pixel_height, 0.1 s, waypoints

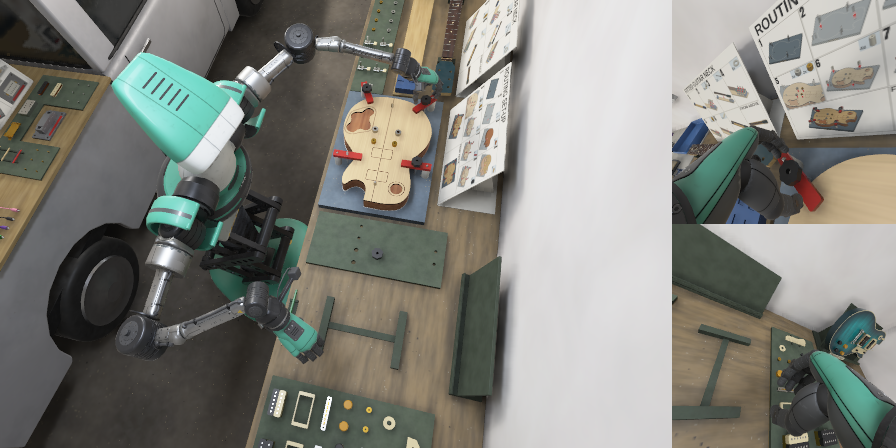R -155 1096 200, 0 100 1, 79 1 -62, 28, tips 15 25 124, 21 68 125, 4 69 125, -12 69 122, -27 71 109. L 230 1200 1064, -1 100 -1, -93 -1 -36, 60, tips 15 -9 124, 24 -84 126, 6 -85 125, -10 -40 66, -21 -39 59. Base. Camera 1303, -7 90 43, 100 8 0

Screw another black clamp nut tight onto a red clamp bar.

R308338207501500500501t500500501i499500500m500500500r500501500l500501500 L425098094500493500499t500500500i500500500m500500499r500500500l500500500
